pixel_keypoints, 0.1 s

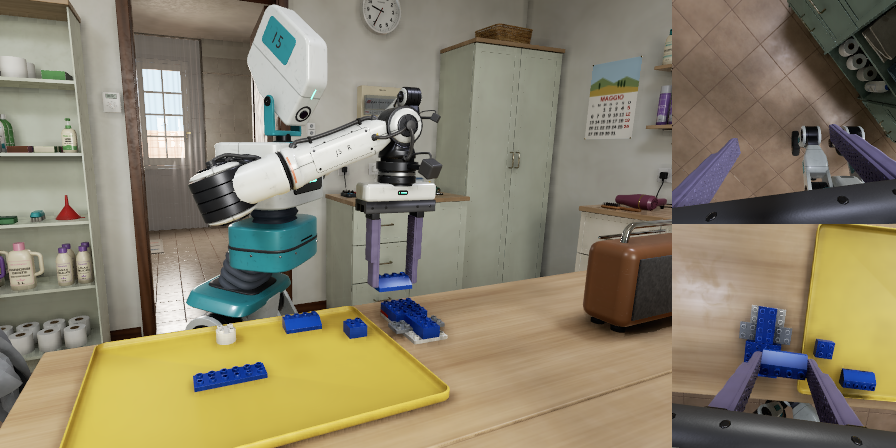R 99 94 719, -1 98 18, -94 5 -33, 62. L 232 -146 1339, -1 98 18, -17 17 -97, 128. Base. Camera 315, 1 -98 -18

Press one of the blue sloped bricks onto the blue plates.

R571483522585579518551585523 L571376500569434500569430500 B500500500
